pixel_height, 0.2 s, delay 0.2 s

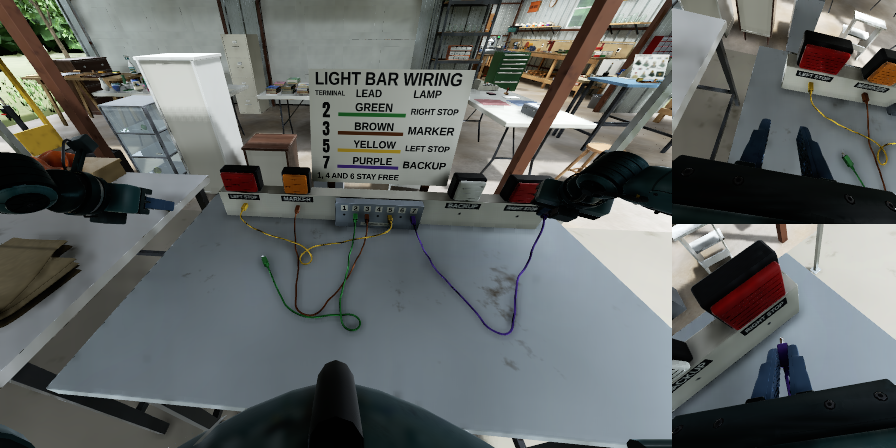R 523 338 451, 34 77 54, 84 0 -54, 12. L -388 287 408, 10 67 73, 99 0 -14, 34. Base. Head 0 40. Camera 472, 0 64 77, 100 0 0

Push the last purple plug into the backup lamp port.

R503213121500460500488 L158204186 B500500500
